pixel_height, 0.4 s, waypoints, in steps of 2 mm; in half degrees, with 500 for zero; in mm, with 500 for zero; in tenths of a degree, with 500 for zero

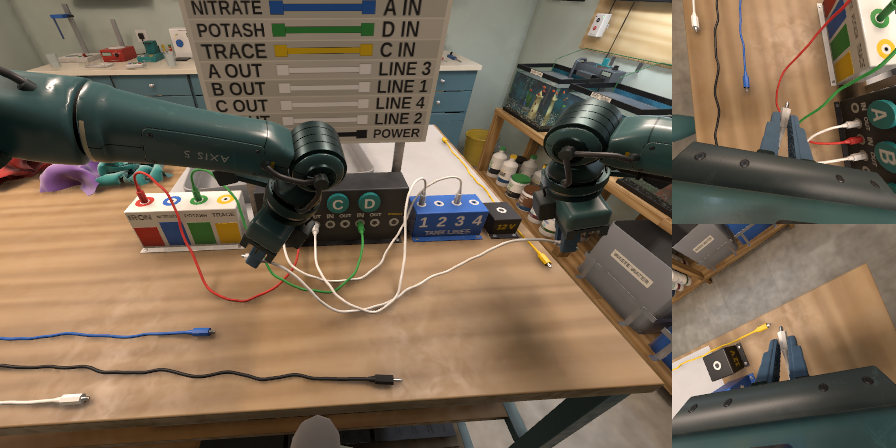R 381 328 366, 40 91 9, -13 15 -98, 12. L -123 328 332, -48 87 14, 28 1 96, 12. Base. Camera 1297, 0 62 78, 100 0 0

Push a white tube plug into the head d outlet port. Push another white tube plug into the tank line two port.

R543210508523526544488 L302221507500547500488
